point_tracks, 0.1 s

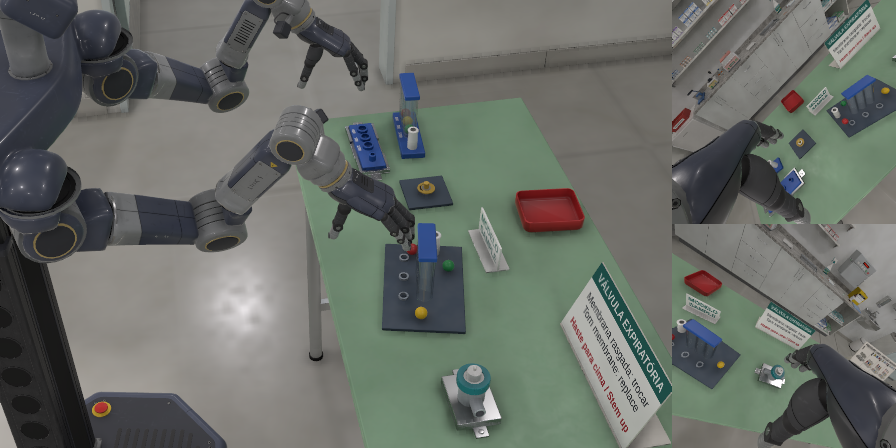R 55 15 1582, 0 75 66, 100 2 -2, 96, tips 15 -12 123, 21 106 124, 4 106 125, -13 107 122, -28 104 102. L -9 -279 1924, 0 75 66, -100 -2 2, 96, tips 15 12 123, 21 -106 124, 4 -106 125, -13 -107 122, -28 -104 102. Base. Camera 2204, 0 -75 -66
0: (370.4, 174.8, 1.503)
1: (333.3, 231.9, 1.584)
2: (404.4, 233.1, 1.581)
3: (0.015, -0.012, 0.123)
4: (0.021, 0.106, 0.124)
5: (0.004, 0.106, 0.125)
6: (-0.013, 0.107, 0.122)
7: (-0.028, 0.104, 0.102)
10: (330.2, 29.1, 1.845)
11: (301.4, 82.1, 1.925)
12: (359.8, 82.9, 1.923)
13: (0.015, 0.012, 0.123)
14: (0.021, -0.106, 0.124)
15: (0.004, -0.106, 0.125)
16: (-0.013, -0.107, 0.122)
17: (-0.028, -0.104, 0.102)
base: (0.000, 0.000, 0.000)

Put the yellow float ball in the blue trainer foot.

0: (370.7, 175.1, 1.503)
1: (333.6, 232.1, 1.584)
2: (404.7, 233.2, 1.581)
10: (330.4, 29.3, 1.845)
11: (301.7, 82.3, 1.925)
12: (360.1, 83.0, 1.923)
base: (0.047, -0.011, 0.002)
